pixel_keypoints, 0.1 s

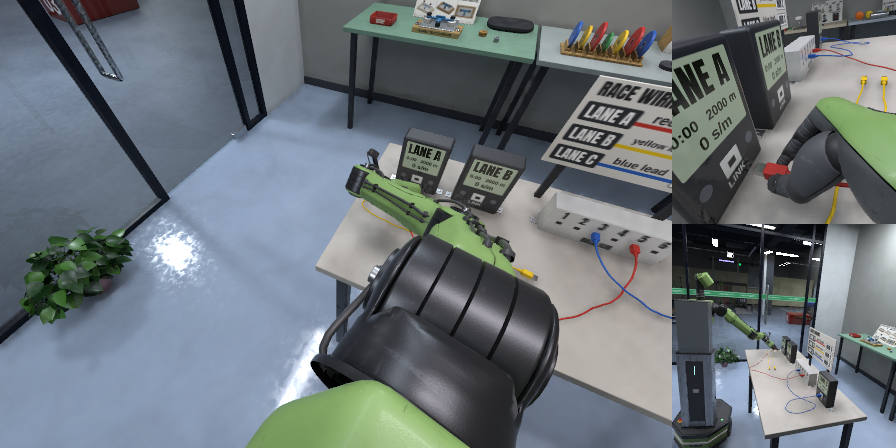R 228 -98 873, 33 -2 94, 91 28 -32, 3, tips 17 33 124, 16 58 125, 6 45 63, -10 43 55. Base. Head -54 52. Camera 677, 0 -62 -78

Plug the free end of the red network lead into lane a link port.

R571438514573445510577446513t501513496i502488495m500500501r500500500 B500500500
